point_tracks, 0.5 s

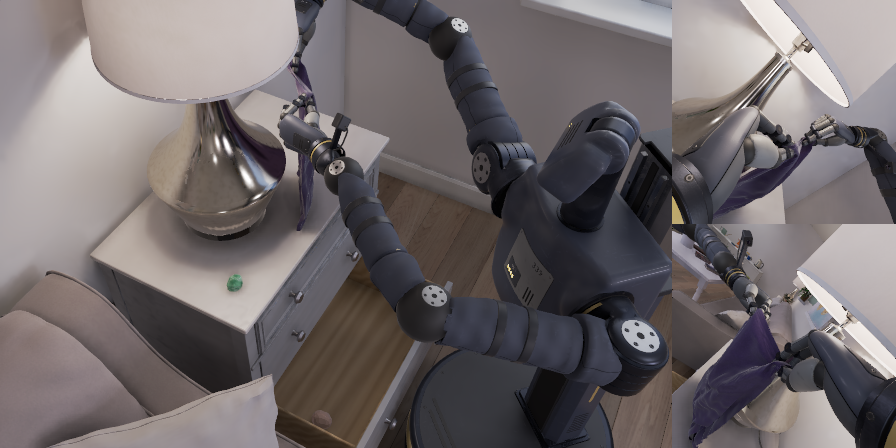R -94 -344 1518, -24 86 44, -37 34 -87, 0, tips 19 51 120, 28 57 126, 5 39 119, -10 42 56, -22 42 51. L -63 -245 1422, 12 -68 72, 99 16 -2, 0, tips 14 -39 125, 24 -48 125, 7 -50 126, -10 -43 56, -22 -42 51. Camera 2007, 1 -66 -75
0: (303.8, 7.1, 1.465)
1: (293.2, 62.3, 1.527)
2: (289.2, 63.6, 1.510)
3: (0.019, 0.051, 0.120)
4: (0.028, 0.057, 0.126)
5: (0.005, 0.039, 0.119)
6: (-0.010, 0.042, 0.056)
7: (-0.022, 0.042, 0.051)
10: (293.8, 136.2, 1.335)
11: (308.5, 101.8, 1.422)
12: (298.7, 100.3, 1.422)
13: (0.014, -0.039, 0.125)
14: (0.024, -0.048, 0.125)
15: (0.007, -0.050, 0.126)
16: (-0.010, -0.043, 0.056)
17: (-0.022, -0.042, 0.051)

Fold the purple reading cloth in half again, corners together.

0: (314.1, 18.9, 1.469)
1: (305.5, 68.7, 1.551)
2: (301.7, 72.0, 1.536)
3: (0.020, 0.071, 0.109)
4: (0.020, 0.036, 0.117)
5: (0.004, 0.036, 0.116)
7: (-0.021, 0.042, 0.051)
10: (309.7, 142.2, 1.362)
11: (324.2, 109.4, 1.451)
12: (314.6, 107.8, 1.452)
13: (0.020, -0.076, 0.107)
14: (0.018, -0.032, 0.117)
15: (0.005, -0.032, 0.116)
16: (-0.010, -0.044, 0.055)
